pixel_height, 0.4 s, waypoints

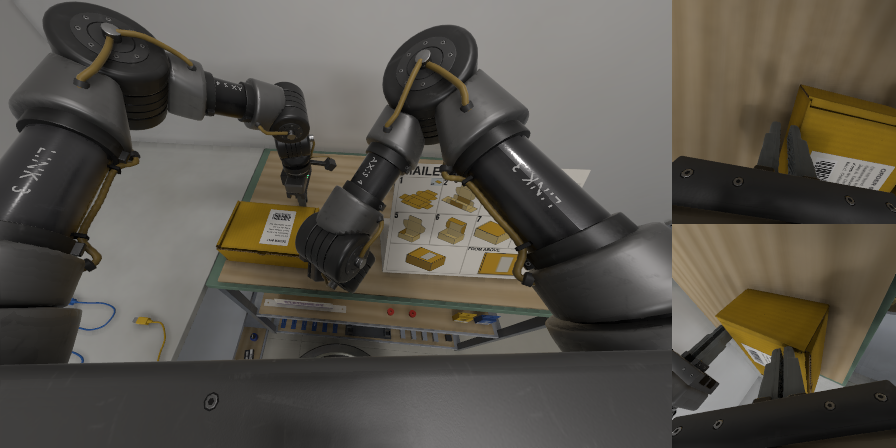R -72 494 284, -44 70 57, -6 61 -79, 2. L -98 508 445, 0 100 0, -10 0 -100, 11. Base. Head -1 54. Camera 605, 0 81 58, 100 0 0

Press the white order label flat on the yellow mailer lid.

R307246107499500500504 L302194120499500500501 B500500500
